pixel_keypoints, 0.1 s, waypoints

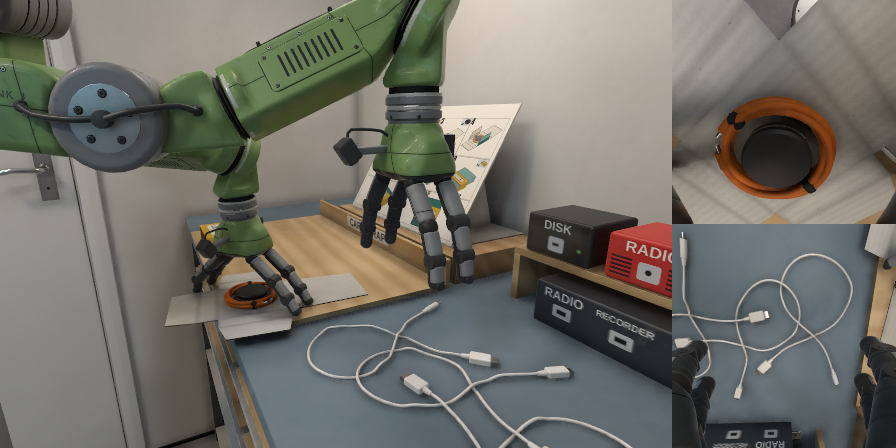R 87 34 477, 2 96 26, -40 -23 89, 126, tips 18 -74 147, 18 74 147, -18 74 147, -18 -74 147. L -142 130 680, 6 96 29, -88 -8 46, 126, tips 18 101 127, 18 -102 128, -18 -101 129, -18 104 127. Base. Camera 308, -3 -96 -27

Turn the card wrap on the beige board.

R575388498613574500543517501t500500500i500500500m500500500r500500500 L383518495359612485431629503t500500500i500500500m500498499r500499501 B500499500
